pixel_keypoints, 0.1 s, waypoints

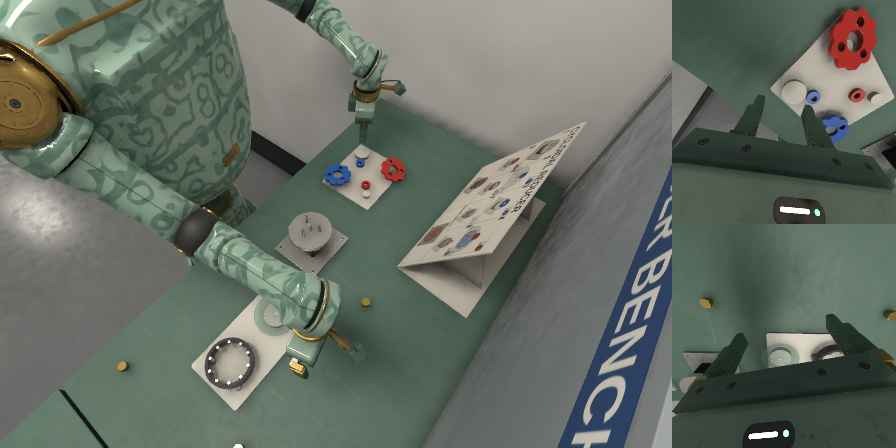R -35 222 681, 1 54 84, -41 77 -49, 110. L 78 -261 1021, 0 53 85, -12 84 -53, 52. Base. Camera 806, -1 -54 -84

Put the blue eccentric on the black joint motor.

R477644500 L527336490516395499533380481 B500500500
